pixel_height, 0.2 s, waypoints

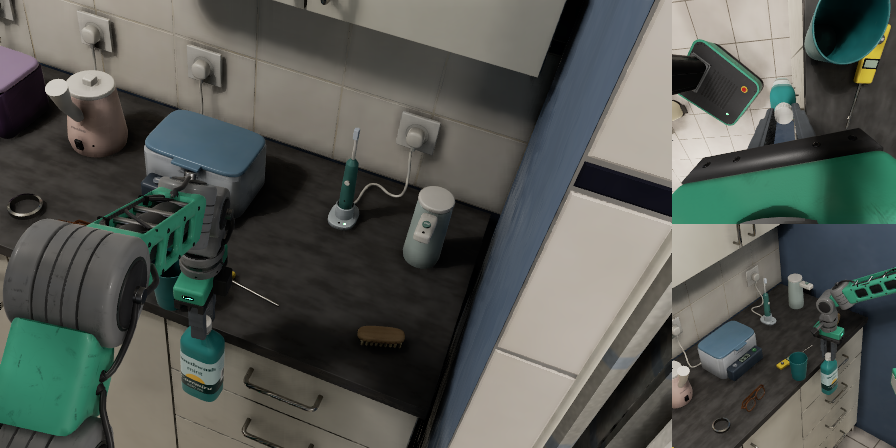R -114 950 706, 0 100 -1, 22 1 98, 29. Camera 1026, 8 70 71, 99 -11 0

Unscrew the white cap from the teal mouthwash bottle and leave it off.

R206326048501500500471
